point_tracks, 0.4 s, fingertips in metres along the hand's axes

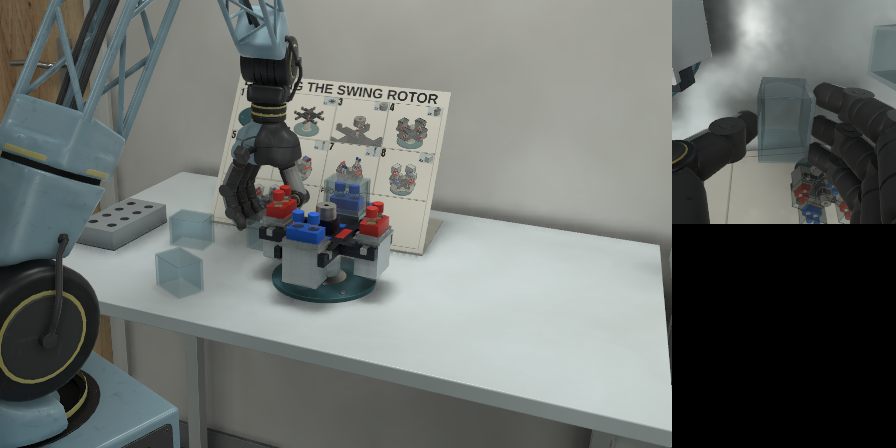R -124 -13 1317, -6 93 37, -90 -21 39, 41, tips 0 -33 175, 30 32 178, 0 32 178, -30 32 178. Base. Camera 514, 3 -93 -36
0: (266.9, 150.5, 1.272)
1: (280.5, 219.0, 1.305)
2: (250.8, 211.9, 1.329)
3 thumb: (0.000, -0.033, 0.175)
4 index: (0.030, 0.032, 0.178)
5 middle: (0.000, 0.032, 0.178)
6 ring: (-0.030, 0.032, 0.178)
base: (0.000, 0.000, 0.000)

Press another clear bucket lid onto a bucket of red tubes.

0: (266.9, 148.8, 1.271)
1: (276.7, 216.6, 1.307)
2: (254.4, 211.3, 1.325)
3 thumb: (0.000, -0.024, 0.173)
4 index: (0.030, 0.027, 0.177)
5 middle: (0.000, 0.027, 0.177)
6 ring: (-0.030, 0.026, 0.177)
